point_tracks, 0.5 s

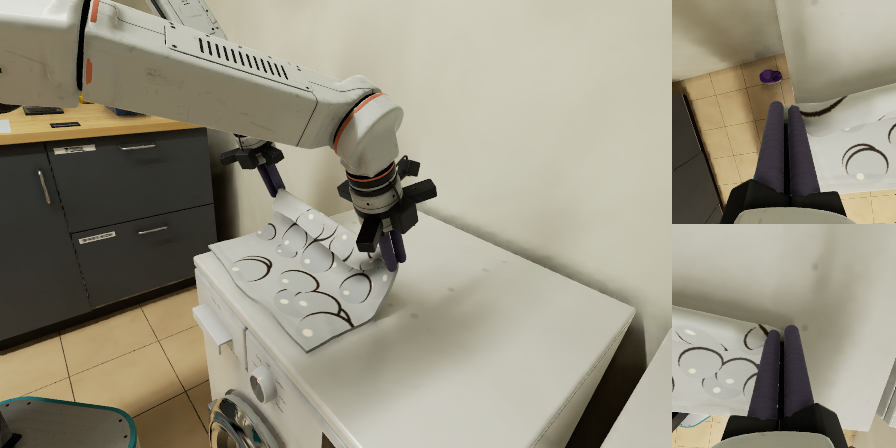R 91 56 590, 26 71 65, 95 -32 -3, 8. L -126 -73 823, 27 71 65, 63 38 -68, 8. Camera 406, 6 -90 -44
0: (378.0, 201.5, 0.512)
1: (383.7, 260.8, 0.590)
2: (400.7, 255.1, 0.590)
10: (256.1, 143.8, 0.745)
11: (281.4, 192.0, 0.813)
12: (274.7, 187.9, 0.832)

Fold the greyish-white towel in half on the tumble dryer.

0: (370.8, 201.3, 0.502)
1: (373.4, 265.5, 0.575)
2: (388.8, 261.3, 0.576)
10: (250.6, 143.2, 0.737)
11: (271.3, 194.1, 0.803)
12: (266.6, 191.1, 0.817)
